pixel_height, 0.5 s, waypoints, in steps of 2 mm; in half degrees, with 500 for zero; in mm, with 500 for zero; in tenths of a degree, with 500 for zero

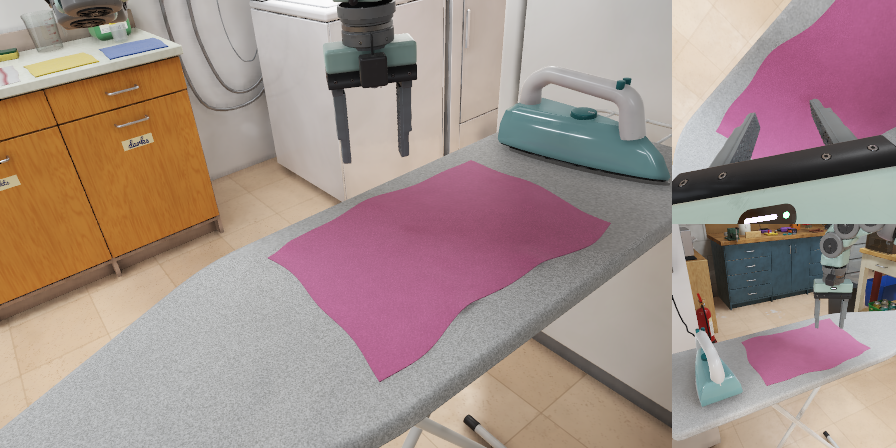R 24 299 654, 0 100 0, 100 0 8, 68. Base. Camera 1302, -5 54 84, 100 10 0

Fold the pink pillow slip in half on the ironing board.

R288202486500531499500 B500500500
